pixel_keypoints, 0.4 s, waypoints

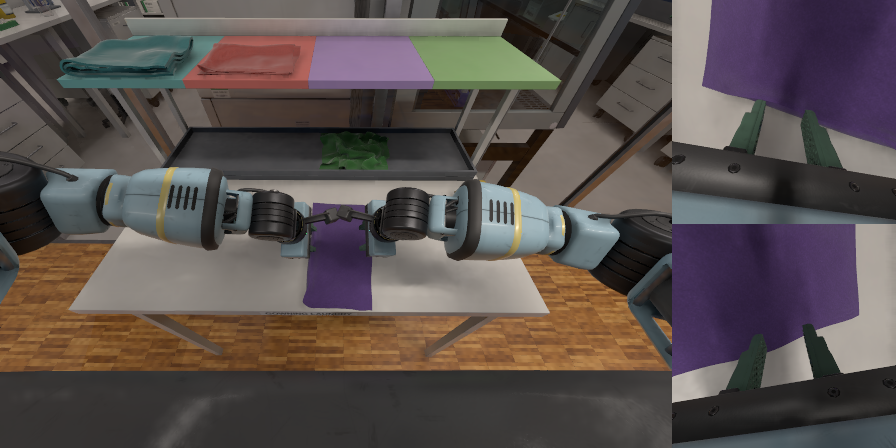R 69 33 587, -21 23 95, 0 -97 24, 40. L -61 36 591, 21 23 95, -1 97 -23, 40. Base. Head 0 52. Camera 1342, 0 -62 -79

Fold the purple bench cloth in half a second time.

R547505494527538495527502495 L456506493474540495475504494 B424499500 E500499
